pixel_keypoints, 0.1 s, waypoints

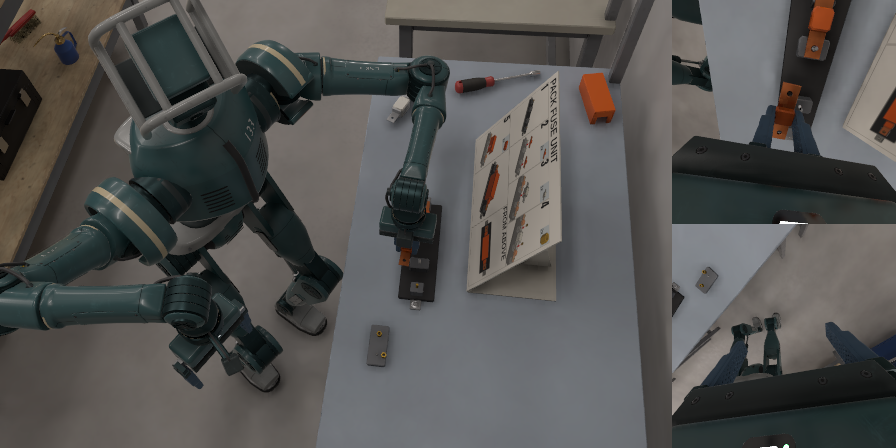R -190 214 1125, 8 50 86, -62 70 -35, 110. L 154 49 1473, 7 50 86, 97 17 -18, 24. Base. Camera 1392, -8 -50 -86

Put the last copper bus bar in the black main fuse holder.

R367650500 L583509500586551501578549498 B500500500
